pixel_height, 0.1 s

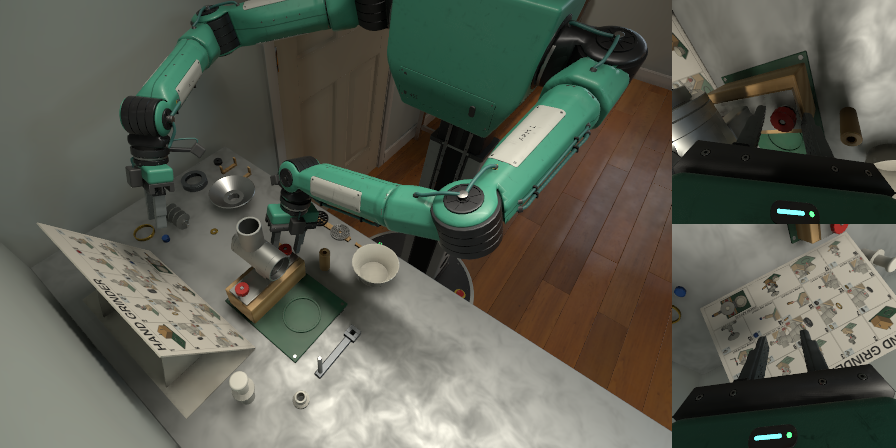R -367 620 520, -8 89 -45, 63 -30 -71, 41. L -110 760 544, -21 94 -27, 89 30 34, 47. Base. Camera 864, 1 77 63, 100 -2 0

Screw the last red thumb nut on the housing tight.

R156217244 L285248103512450515500
